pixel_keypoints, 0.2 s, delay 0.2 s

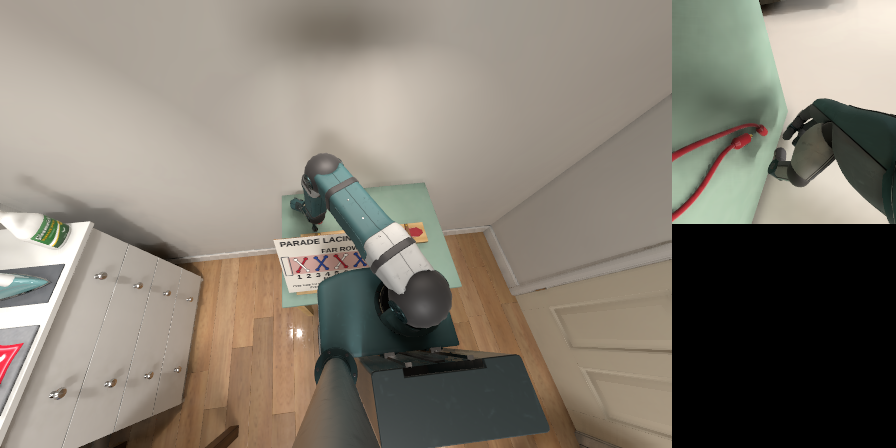R -159 -107 1102, 16 -29 94, -97 -21 10, 8, tips 18 31 106, 18 64 108, 7 44 74. Base. Head -6 63. Camera 965, 0 -45 -89

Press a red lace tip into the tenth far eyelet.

R458475492471473495462470497t499495500i499504500m500500500 B500500500
